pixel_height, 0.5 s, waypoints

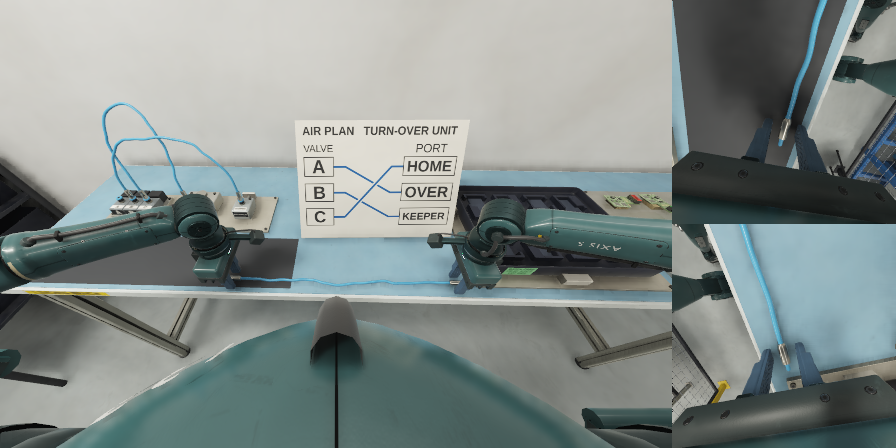R 287 484 253, 5 100 -1, 5 0 100, 32. L -248 485 266, -5 100 0, 0 0 -100, 32. Base. Head 0 48. Camera 497, 0 74 67, 100 0 0

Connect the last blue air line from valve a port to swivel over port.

R456281013500500500469 L232276012500500500468 B500500500
